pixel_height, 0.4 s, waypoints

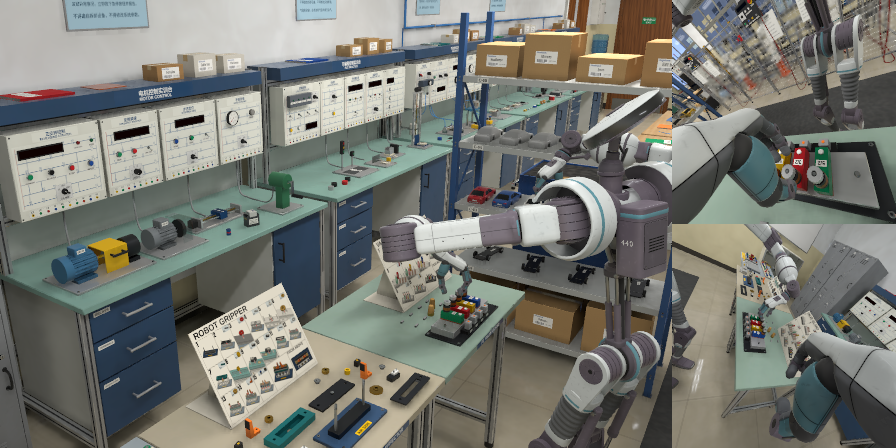R 881 785 2517, -1 100 0, -93 0 -36, 22, tips 24 29 133, 25 88 135, 9 54 92. L 438 1033 2148, 0 100 -1, -100 0 5, 39, tips 21 -28 153, 34 -88 154, 9 -87 154. Base. Camera 1169, 0 34 94, 100 0 0

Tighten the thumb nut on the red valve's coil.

R546197384500500500501t500499501i500500500m500499500 L452288136500488499499t501499500i500500500m500501501 B500500500
